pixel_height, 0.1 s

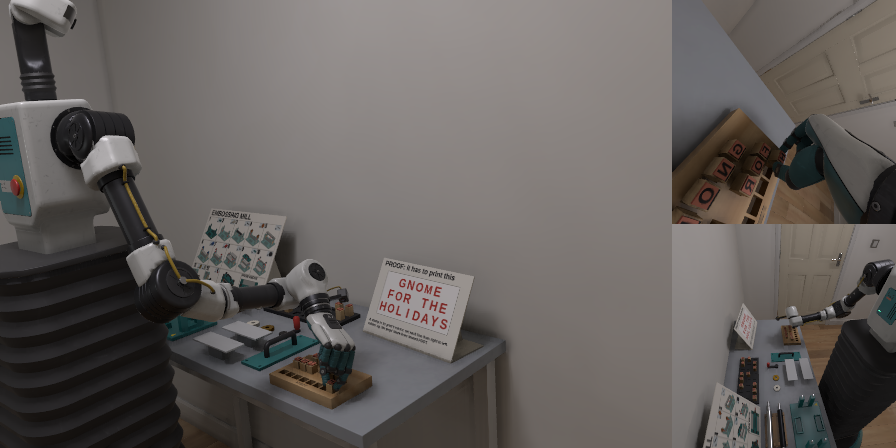R -54 551 1115, -24 94 -24, 71 0 -70, 5, tips 15 32 124, 16 61 125, 7 45 63, -10 43 56, -22 42 51. Base. Camera 595, -2 20 98, 100 8 0

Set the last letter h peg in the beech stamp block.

R331382042500500500503t500497500i500503500m500500500r500499500l501499500 B500500500
